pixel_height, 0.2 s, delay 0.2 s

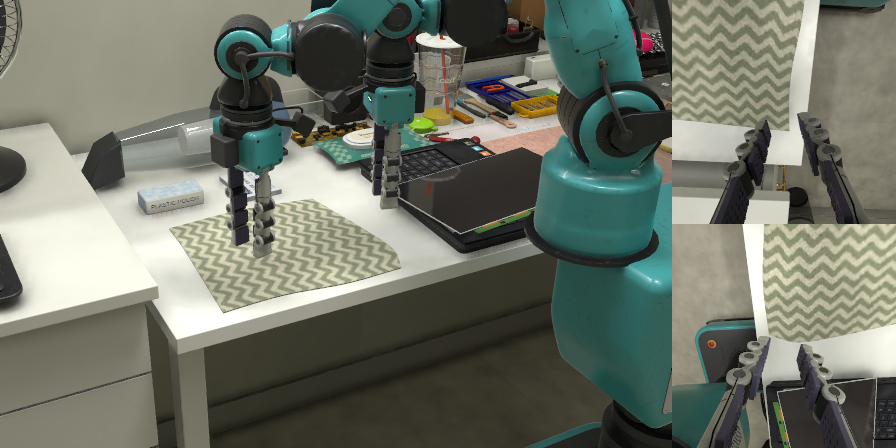R 78 552 1159, 0 100 0, -22 0 98, 34. L -103 572 1049, 0 100 1, 69 0 -73, 34. Camera 672, 1 47 89, 100 -2 0

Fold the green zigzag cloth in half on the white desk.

R374241053499470500500 L245270050500529501500
